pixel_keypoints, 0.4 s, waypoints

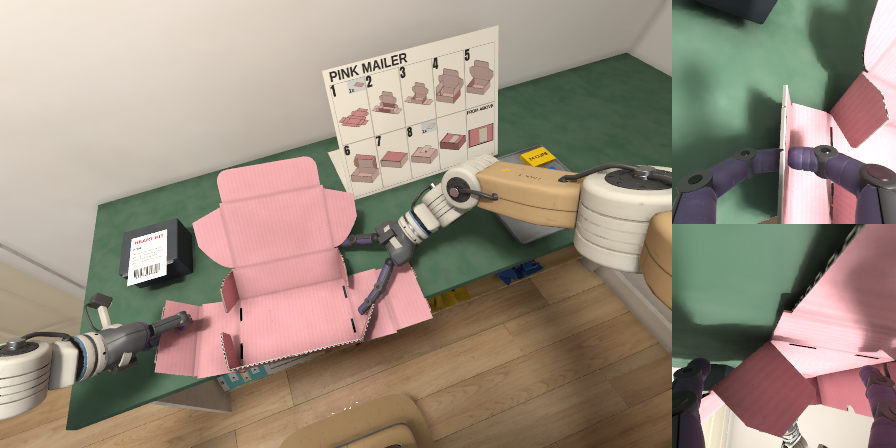R 26 103 622, -73 60 32, 37 75 -54, 126, tips 0 -73 147, 0 75 146. L -283 191 569, 39 6 92, 77 -56 -29, 0, tips 0 9 129, 0 -6 128. Base. Camera 610, -7 -56 -83

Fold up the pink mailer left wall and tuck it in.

R582499446516519447559608465t500499499i500500500 L281681500352647500345655500t500493495i500512493
